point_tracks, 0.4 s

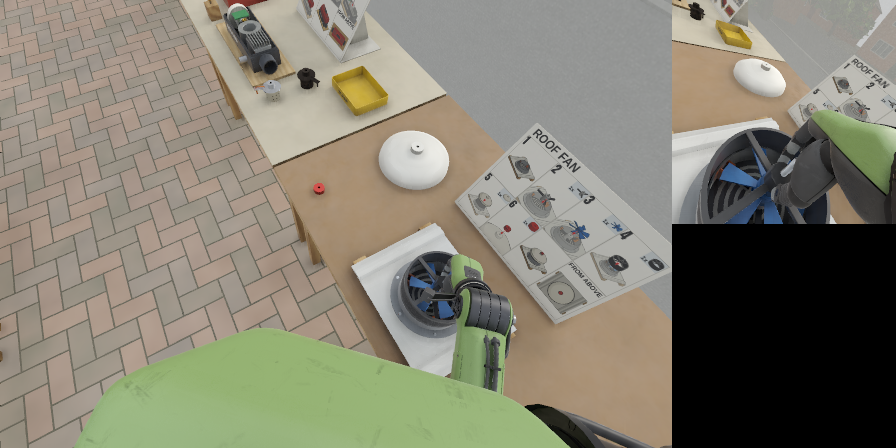R 245 131 735, -8 42 90, 40 -81 42, 14, tips 11 26 125, 18 65 126, 7 44 71, -10 41 62. Base. Camera 867, 0 -46 -89
0: (467.0, 264.8, 0.626)
1: (441.3, 287.6, 0.728)
2: (445.2, 274.5, 0.742)
3: (0.011, 0.026, 0.125)
4: (0.018, 0.065, 0.126)
5: (0.007, 0.044, 0.071)
6: (-0.010, 0.041, 0.062)
base: (0.000, 0.000, 0.000)

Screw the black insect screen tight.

0: (466.9, 264.9, 0.626)
1: (441.0, 288.7, 0.726)
2: (445.4, 273.9, 0.742)
3: (0.004, 0.024, 0.125)
4: (0.025, 0.068, 0.126)
